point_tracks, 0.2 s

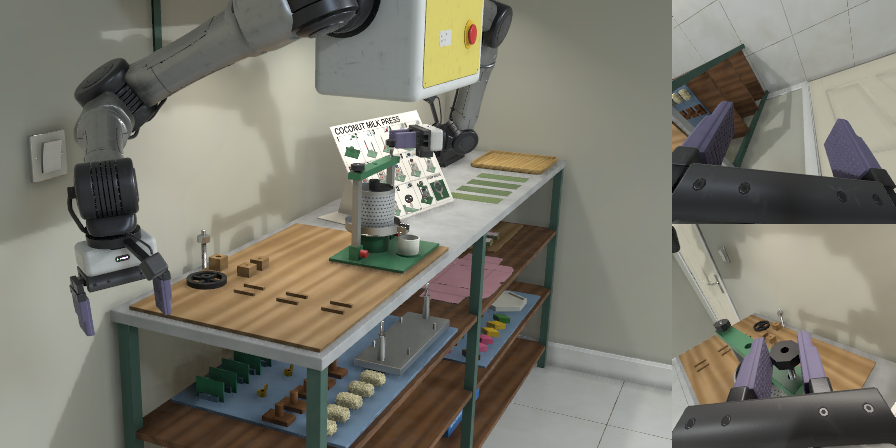R 151 -210 2141, -95 8 -30, -31 -26 91, 29. L -281 118 1157, 5 94 34, -86 21 -46, 94. Base. Camera 668, 2 -96 -28
0: (440.3, 135.7, 2.178)
1: (399.8, 139.9, 2.119)
2: (392.3, 136.5, 2.164)
10: (111.6, 226.8, 1.116)
11: (81.7, 322.6, 1.130)
12: (165.0, 300.4, 1.183)
base: (0.000, 0.000, 0.000)

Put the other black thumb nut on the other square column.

0: (440.0, 140.1, 2.182)
1: (398.8, 143.5, 2.127)
2: (392.8, 140.8, 2.163)
10: (111.7, 226.8, 1.116)
11: (81.8, 322.7, 1.130)
12: (165.1, 300.4, 1.182)
